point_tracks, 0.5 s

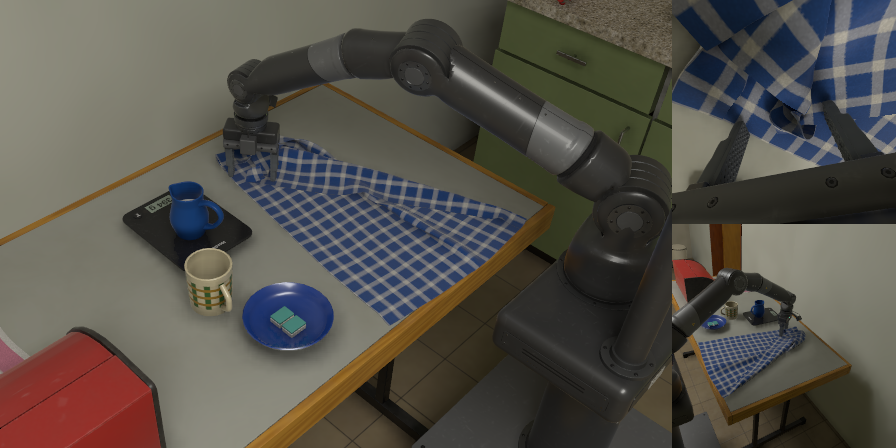R -179 -111 1733, -5 76 65, 99 11 -5, 80. Camera 1077, 5 -75 -66
0: (250.4, 124.5, 1.654)
1: (228.5, 168.7, 1.735)
2: (274.5, 173.8, 1.730)

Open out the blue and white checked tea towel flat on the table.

0: (250.3, 124.4, 1.654)
1: (241.9, 170.1, 1.734)
2: (261.0, 172.2, 1.731)
